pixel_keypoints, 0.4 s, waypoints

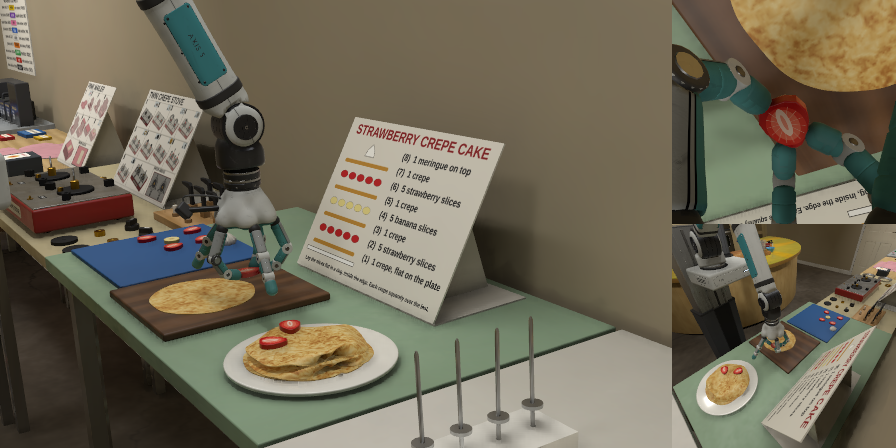R -142 84 1568, 6 96 27, 76 -21 62, 33, tips 0 -27 133, 105 -34 136, 14 18 133, -14 19 132, -107 -35 134. Base. Camera 544, -6 -96 -26

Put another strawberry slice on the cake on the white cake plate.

R460493419453612420478600420t500501499i500500500m499499499r501499499l500500500
